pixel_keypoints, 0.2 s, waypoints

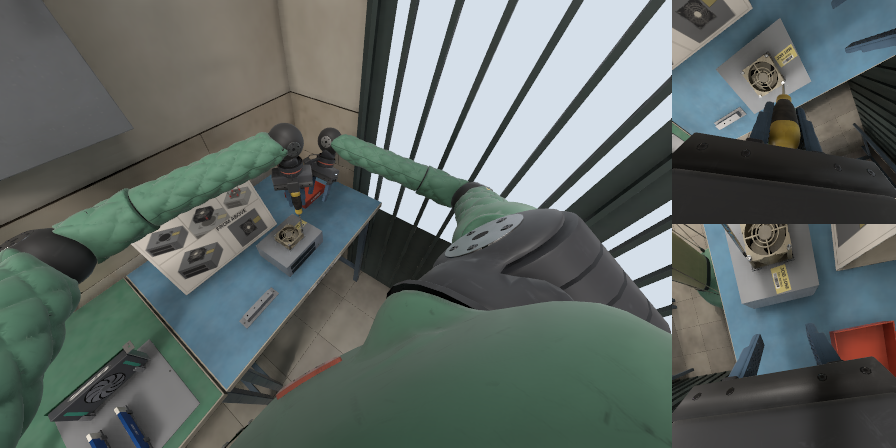R -72 -116 886, -25 84 48, -81 -45 37, 60. L -125 -73 721, 0 64 77, 99 -13 11, 29. Base. Head -38 50. Camera 773, 0 -64 -77

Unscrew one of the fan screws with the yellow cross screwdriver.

R488411500 L455420497464467492458464505 B500500500
